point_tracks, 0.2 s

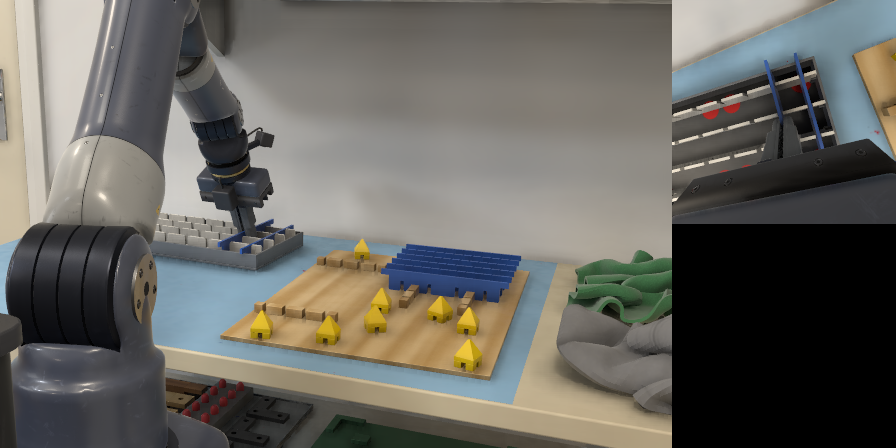R -149 14 1350, 14 79 59, 92 11 -38, 3. Base. Camera 1171, 2 -97 -23
0: (230.6, 171.9, 1.280)
1: (240.3, 230.4, 1.355)
2: (252.4, 232.0, 1.346)
base: (0.000, 0.000, 0.000)

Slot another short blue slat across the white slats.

0: (230.9, 174.9, 1.281)
1: (241.5, 233.3, 1.355)
2: (252.0, 234.7, 1.348)
